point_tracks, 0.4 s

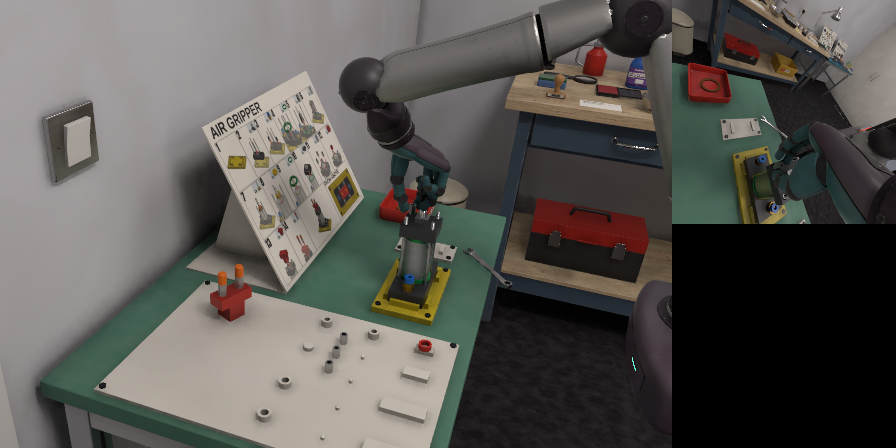R 126 -34 1045, -6 89 46, 90 -15 41, 15, tips 15 32 124, 23 61 125, 7 61 125, -10 40 66, -22 40 59. Base. Camera 588, 6 -89 -46
0: (420.6, 132.5, 0.991)
1: (402.9, 203.8, 1.038)
2: (420.9, 200.9, 1.052)
3: (0.015, 0.032, 0.124)
4: (0.023, 0.061, 0.125)
5: (0.007, 0.061, 0.125)
6: (-0.010, 0.040, 0.066)
7: (-0.022, 0.040, 0.059)
base: (0.000, 0.000, 0.000)

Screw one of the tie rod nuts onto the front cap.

0: (423.3, 122.2, 0.982)
1: (408.6, 196.5, 1.024)
2: (419.0, 190.0, 1.050)
4: (0.024, 0.061, 0.125)
6: (-0.010, 0.041, 0.065)
7: (-0.021, 0.039, 0.060)
